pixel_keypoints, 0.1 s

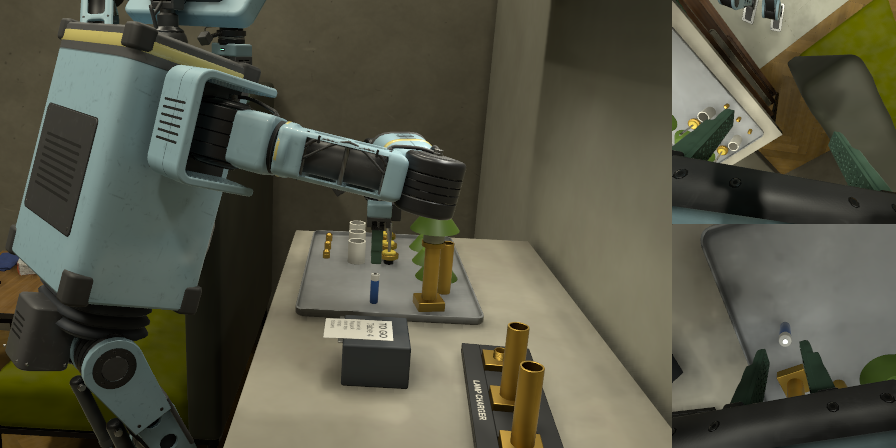R 83 63 1407, -4 96 27, 4 -27 96, 36. L -252 -312 1646, -4 96 28, -64 -24 73, 110. Base. Camera 1382, 4 -96 -28

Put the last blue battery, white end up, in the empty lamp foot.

R542464501539554499539540503 L395230500 B500500500
